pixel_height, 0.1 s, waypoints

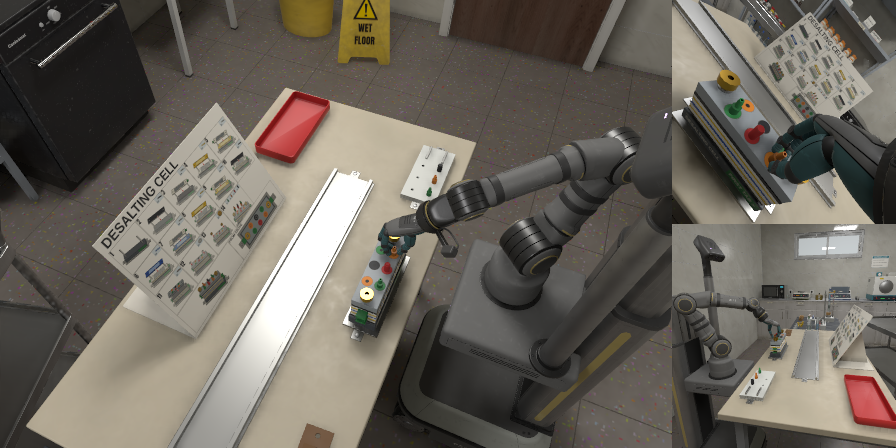R 121 921 614, -5 100 0, -97 -5 24, 8, tips 13 28 104, 21 50 105, 5 49 104. Base. Camera 1033, 0 80 60, 100 0 0

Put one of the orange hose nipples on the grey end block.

R394249112500500498507t500497500i500504500m500504500 B500499500
